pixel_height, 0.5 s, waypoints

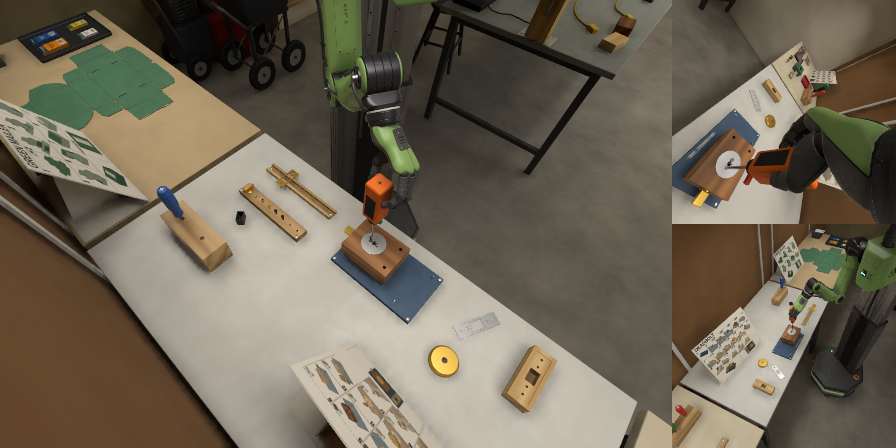R 99 543 425, -31 91 -27, 71 4 -70, 36, tips 15 19 124, 20 70 125, 3 70 125, -12 69 121. Base. Camera 806, 0 84 54, 100 -1 0

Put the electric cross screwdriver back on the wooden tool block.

R382194258500500500485t504537488i501479494m501491498r500496499 B500500501
